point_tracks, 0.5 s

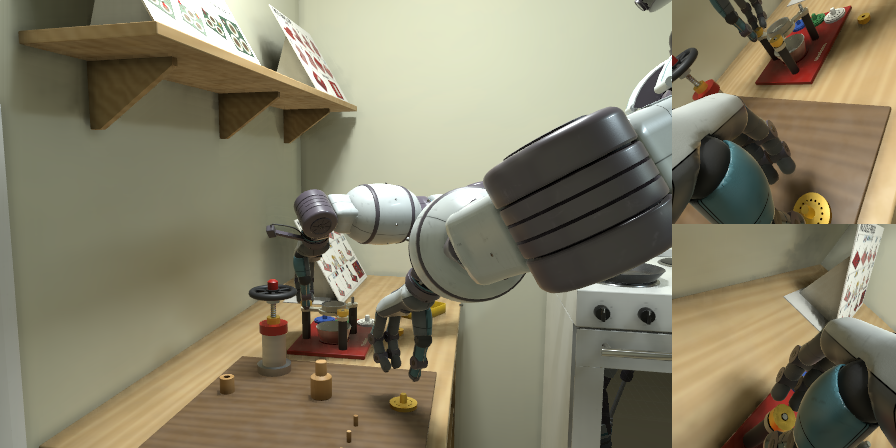R -75 183 1362, 1 99 13, -8 -12 99, 32, tips 21 32 153, 34 84 154, 9 84 154. L 120 254 999, 0 99 11, 59 9 -80, 40, tips 21 -28 153, 34 -88 154, 9 -88 154. Base. Camera 457, -1 -99 -12
0: (303.9, 249.3, 1.347)
1: (304.9, 300.1, 1.336)
2: (304.3, 294.7, 1.388)
3: (0.021, 0.032, 0.153)
4: (0.034, 0.084, 0.154)
5: (0.009, 0.084, 0.154)
10: (402.3, 298.5, 0.986)
11: (413.1, 368.6, 0.975)
12: (390.3, 358.9, 1.023)
13: (0.021, -0.028, 0.153)
14: (0.034, -0.088, 0.154)
15: (0.009, -0.088, 0.154)
base: (0.000, 0.000, 0.000)

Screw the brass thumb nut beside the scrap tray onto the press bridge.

0: (304.4, 249.3, 1.349)
1: (313.8, 298.9, 1.348)
2: (296.7, 296.0, 1.377)
4: (0.033, 0.084, 0.154)
5: (0.009, 0.085, 0.154)
10: (402.5, 298.2, 0.987)
11: (413.2, 368.2, 0.976)
12: (390.5, 358.5, 1.024)
14: (0.034, -0.087, 0.154)
